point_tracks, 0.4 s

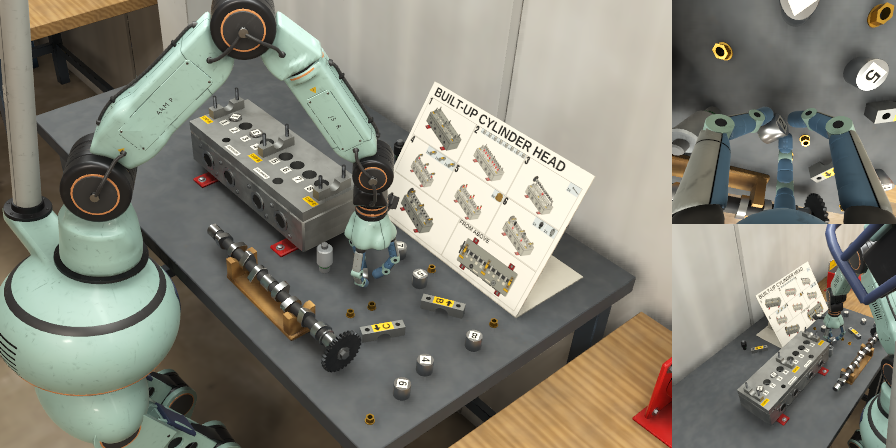R 64 95 1701, -1 78 63, 51 54 -67, 24, tips 0 -23 146, 12 7 143, -19 13 146. Base. Camera 1988, 1 -78 -62
0: (370.0, 223.6, 1.625)
1: (362.1, 265.4, 1.715)
2: (374.2, 278.6, 1.686)
3: (0.000, -0.023, 0.146)
4: (0.012, 0.007, 0.143)
5: (-0.019, 0.013, 0.146)
base: (0.000, 0.000, 0.000)

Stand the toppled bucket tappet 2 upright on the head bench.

0: (364.1, 218.3, 1.616)
1: (362.3, 263.0, 1.701)
2: (372.2, 270.4, 1.683)
3: (0.000, -0.017, 0.144)
5: (-0.014, 0.004, 0.143)
